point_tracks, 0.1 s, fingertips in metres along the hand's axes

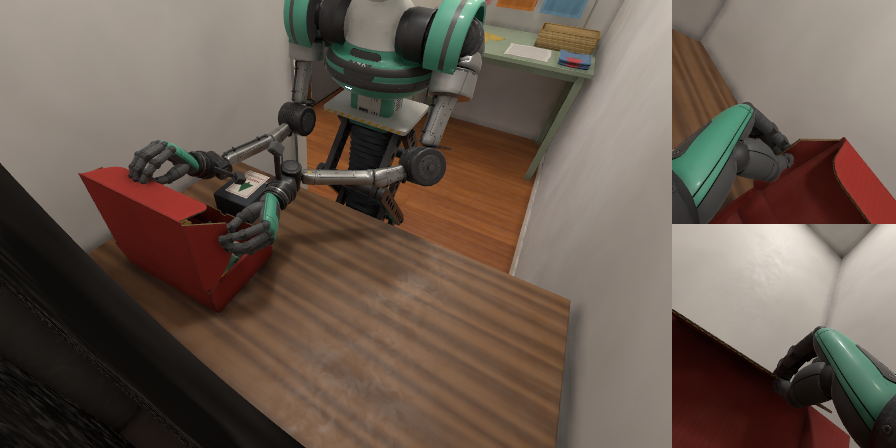R -388 -89 675, -47 65 -59, 2 -66 -75, 0, tips 15 37 124, 20 50 124, 5 51 125, -13 49 121, -27 48 109. L -215 25 644, -84 42 -33, -54 -60 59, 0, tips 12 -40 124, 18 -52 125, 3 -52 124, -13 -53 122, -27 -50 109. Base. Camera 694, 4 -71 -70
0: (186.6, 147.8, 0.745)
1: (144.9, 182.6, 0.682)
2: (140.9, 175.1, 0.667)
3 thumb: (0.015, 0.037, 0.124)
4 index: (0.020, 0.050, 0.124)
5 middle: (0.005, 0.051, 0.125)
6 ring: (-0.013, 0.049, 0.121)
7 little: (-0.027, 0.048, 0.109)
10: (279.4, 210.5, 0.684)
11: (221.8, 232.9, 0.650)
12: (225.3, 239.3, 0.638)
13 thumb: (0.012, -0.040, 0.124)
14 index: (0.018, -0.052, 0.125)
15 middle: (0.003, -0.052, 0.124)
16 ring: (-0.013, -0.053, 0.122)
17 little: (-0.027, -0.050, 0.109)
base: (0.000, 0.000, 0.000)

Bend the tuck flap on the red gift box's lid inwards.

0: (186.2, 151.0, 0.748)
1: (145.8, 187.4, 0.688)
2: (141.4, 180.3, 0.672)
3 thumb: (0.017, 0.067, 0.110)
4 index: (0.020, 0.037, 0.118)
5 middle: (0.005, 0.039, 0.118)
6 ring: (-0.012, 0.044, 0.119)
10: (279.4, 211.0, 0.685)
11: (221.9, 233.5, 0.651)
12: (225.4, 240.0, 0.639)
13 thumb: (0.013, -0.068, 0.110)
14 index: (0.020, -0.035, 0.117)
15 middle: (0.004, -0.045, 0.119)
16 ring: (-0.012, -0.047, 0.119)
17 little: (-0.027, -0.051, 0.109)
